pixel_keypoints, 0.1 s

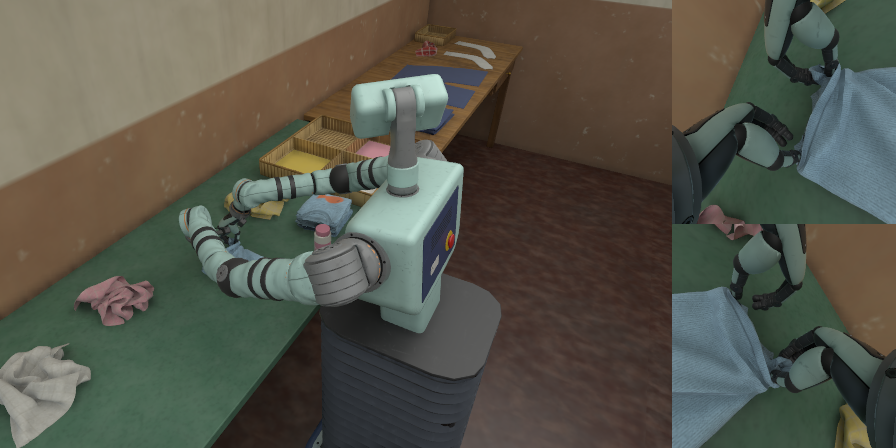R -327 58 1538, 15 82 56, -95 -3 30, 7, tips 13 31 103, 18 50 104, 3 53 104. L -399 105 1474, 5 88 47, 42 41 -81, 17, tips 13 -24 105, 18 -54 105, 4 -54 105. Base. Camera 1016, 2 -80 -60

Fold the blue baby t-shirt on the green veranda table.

R387472497400520499390518499t500497501i500501501m500501501 L360494491368549498365540497t500500500i500500500m500499500 B500500500
